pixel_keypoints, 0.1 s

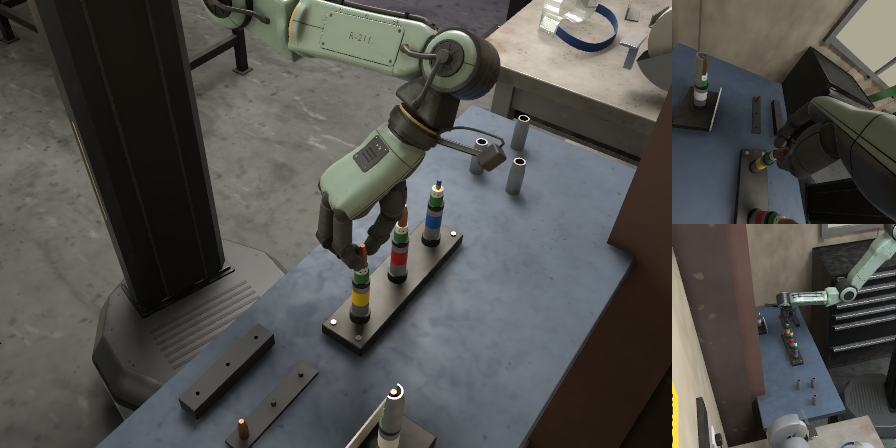R 35 34 836, 1 72 70, -92 28 -27, 4, tips 13 44 148, 31 69 149, 8 67 148, -13 52 67. Base. Camera 767, 0 -71 -70

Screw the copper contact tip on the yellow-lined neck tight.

R528433499539532502513544498t505493500i500505500m500509501r500497507 B500500500
